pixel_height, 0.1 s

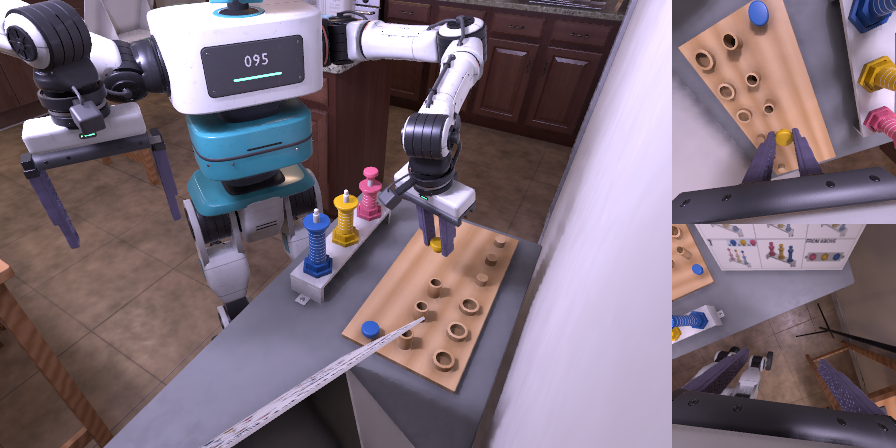R -308 379 478, 0 100 0, -89 0 -46, 128. L 193 518 591, 24 95 19, -67 2 75, 30. Base. Camera 626, 0 62 78, 100 0 0

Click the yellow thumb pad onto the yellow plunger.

L414224135501500501470 B500500500
